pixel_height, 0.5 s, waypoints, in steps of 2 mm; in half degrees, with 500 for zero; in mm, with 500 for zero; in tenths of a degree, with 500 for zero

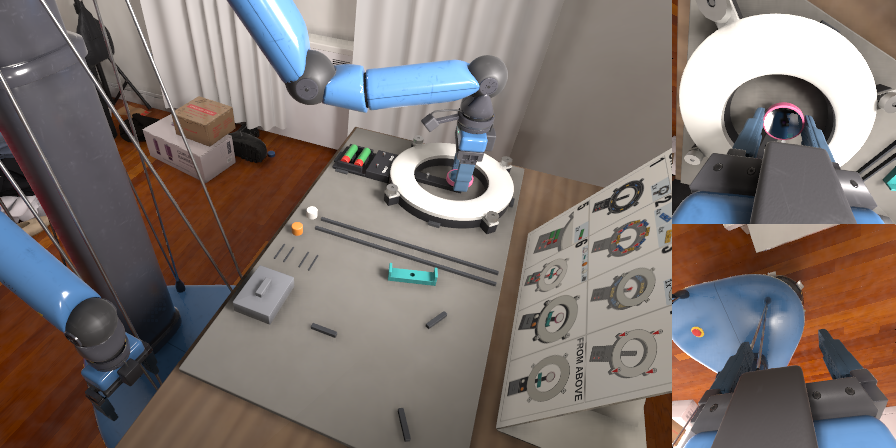R -370 839 416, 0 100 0, -47 0 -88, 94. L 282 587 778, 1 100 0, -14 0 -99, 54. Base. Camera 1393, 2 69 73, 100 -3 0

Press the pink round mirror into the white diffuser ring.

L458179398500500500490 B500500500
